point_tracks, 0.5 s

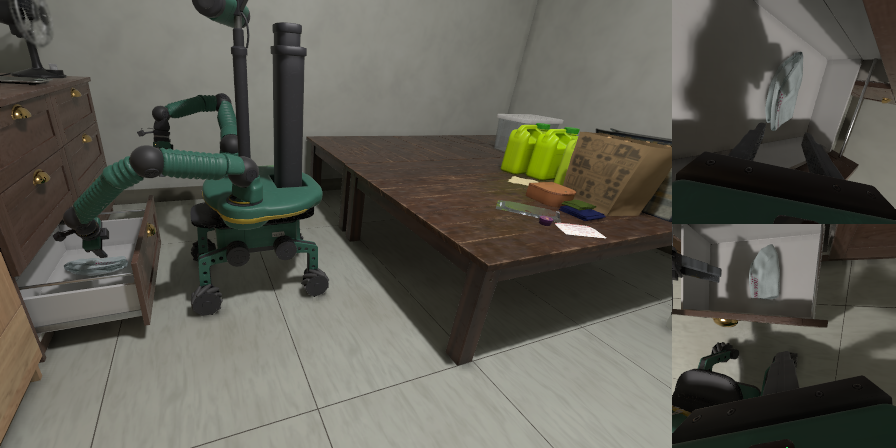R -785 -225 1539, -7 98 17, -64 -18 75, 0. L -878 84 1286, -29 39 87, -23 -91 33, 62. Base. Camera 952, 7 -90 -42
0: (160.8, 146.1, 1.519)
1: (161.7, 173.4, 1.532)
2: (160.6, 173.1, 1.547)
10: (91.7, 233.7, 1.181)
11: (102.1, 235.2, 1.299)
12: (102.1, 255.6, 1.272)
base: (0.000, 0.000, 0.000)

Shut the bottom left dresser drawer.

0: (161.5, 152.9, 1.499)
1: (161.7, 180.4, 1.516)
2: (160.8, 179.8, 1.532)
10: (91.5, 203.6, 1.119)
11: (102.6, 208.0, 1.238)
12: (102.6, 228.9, 1.210)
